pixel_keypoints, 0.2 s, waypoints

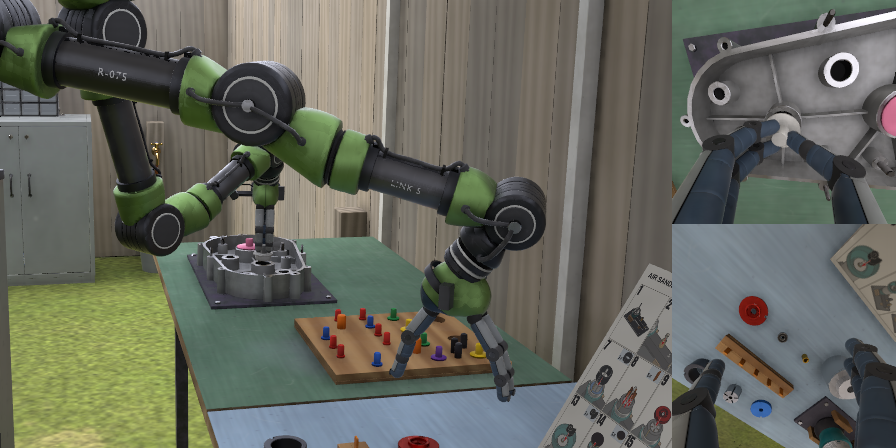R 149 198 1210, -3 98 20, 90 11 -42, 126, tips 0 -75 146, 12 74 147, -12 74 147. L -162 46 2089, -4 99 12, -8 -12 99, 4, tips 0 10 144, 12 -13 146, -12 -10 146. Base. Camera 567, 3 -98 -20

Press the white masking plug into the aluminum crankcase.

R619594499561711500669742500 L426453500426531498426532502t500478488i500522489m500522490 B500500500
